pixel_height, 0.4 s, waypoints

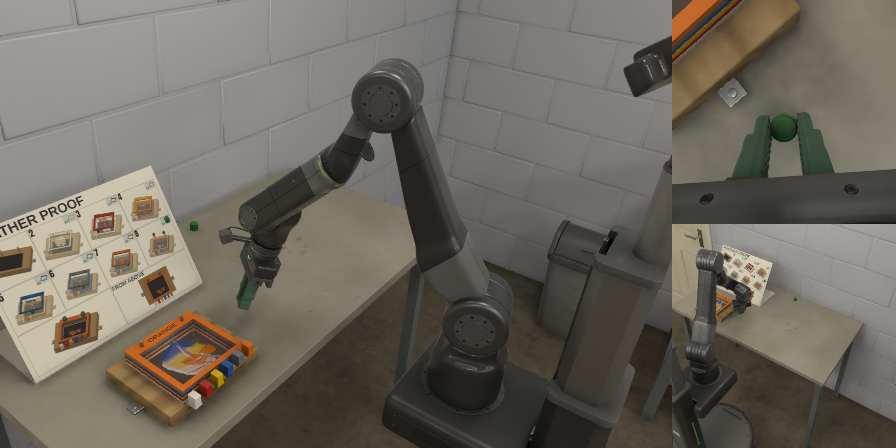R -155 808 1026, -32 94 -11, -33 0 94, 21. Base. Camera 863, 3 51 86, 100 -6 0

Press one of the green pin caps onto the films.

R243290077500500500479 B500500500
